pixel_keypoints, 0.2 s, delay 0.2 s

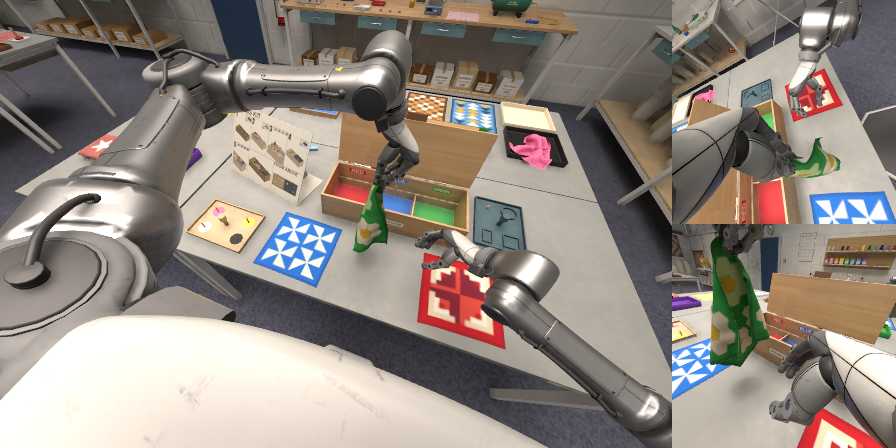R 245 85 626, -51 42 75, 1 -87 50, 43, tips 14 21 134, 25 81 135, 7 81 135, -12 81 131. L 109 -104 534, -35 55 76, -94 -19 -29, 0, tips 17 -42 135, 26 -56 136, 6 -55 136, -11 -51 132. Base. Head 20 54. Camera 744, 0 -58 -82

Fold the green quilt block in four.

R621517496576551482576517491t500500500i500500500r500500500 L575371500t503478492i497513495m500507496r500500500 B500500500
